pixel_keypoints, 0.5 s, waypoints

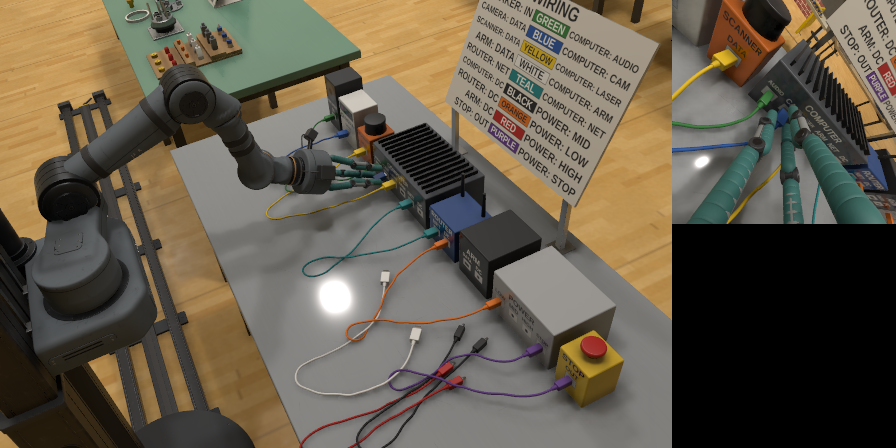R 89 -116 1469, 87 0 50, 29 -82 -50, 22. Base. Camera 963, -12 -73 -67

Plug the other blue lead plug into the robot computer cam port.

R494421500536431497540415501 B500500500
